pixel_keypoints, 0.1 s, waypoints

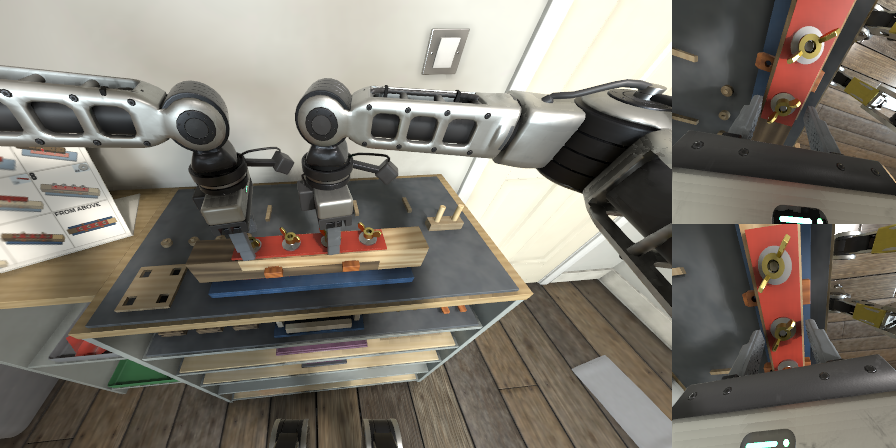R -11 19 408, 0 71 71, 20 69 -69, 55. L -155 28 399, 0 71 71, 20 69 -69, 55. Base. Head 0 45. Camera 419, 0 -71 -71

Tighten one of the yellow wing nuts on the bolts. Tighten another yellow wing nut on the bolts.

R491432503474506465512523543 L390438500430532542396513462 B500500500 E502497
